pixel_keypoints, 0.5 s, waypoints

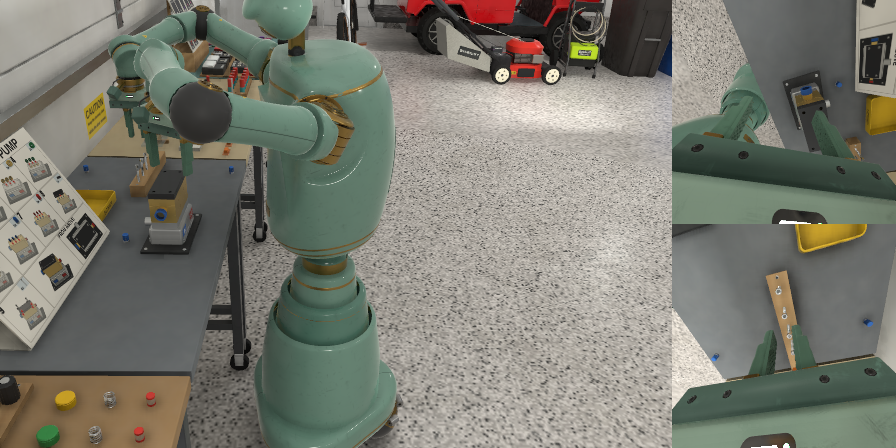R -536 -247 1537, -4 87 48, -100 -2 -5, 22. L -343 -123 1182, -4 87 48, -88 -26 40, 79. Base. Camera 1567, 4 -87 -49

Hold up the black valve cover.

R296296500 L324335586307411564352412601 B500500500
